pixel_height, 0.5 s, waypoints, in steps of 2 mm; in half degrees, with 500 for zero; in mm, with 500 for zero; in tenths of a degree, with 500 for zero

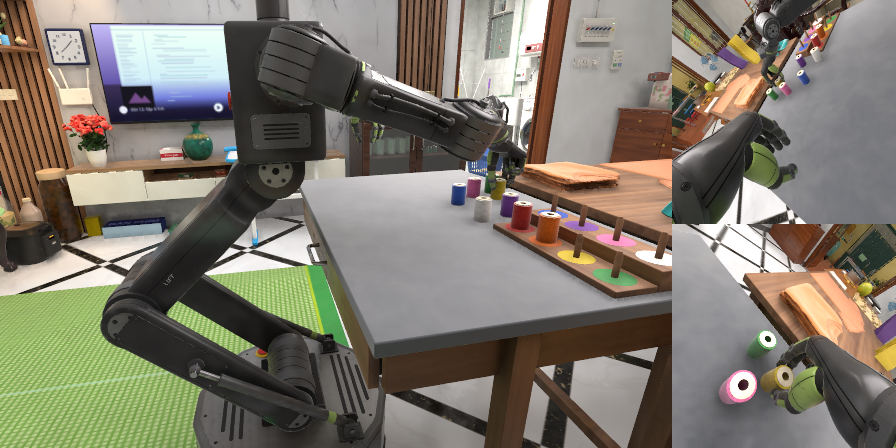R 442 257 1026, 0 100 0, 86 0 52, 30, tips 15 23 124, 24 69 126, 6 68 125, -10 40 66, -21 39 59. L 94 156 1249, 8 100 -4, -86 9 50, 30, tips 15 -25 124, 21 -69 126, 4 -69 125, -12 -69 122, -28 -72 109. Base. Camera 1041, -1 33 94, 100 2 0

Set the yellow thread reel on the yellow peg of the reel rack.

R498183392500500500483t501514497i499493498m500495498r500500497l501500497 L366138442500500500499t500500500i500500500m500501500r500501500l500500500 B500500500
